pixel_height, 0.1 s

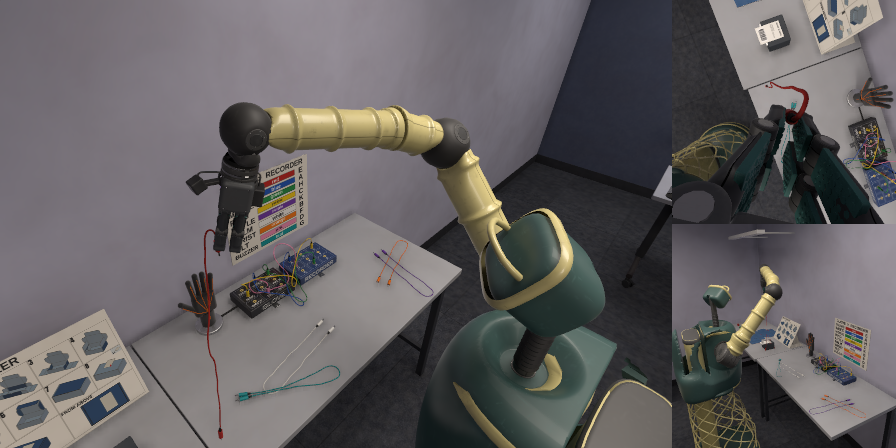R -199 470 605, -25 97 -5, -17 1 98, 11. Base. Camera 1152, 2 58 82, 100 -3 0

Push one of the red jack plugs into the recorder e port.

R227239682500500500490 B500500500
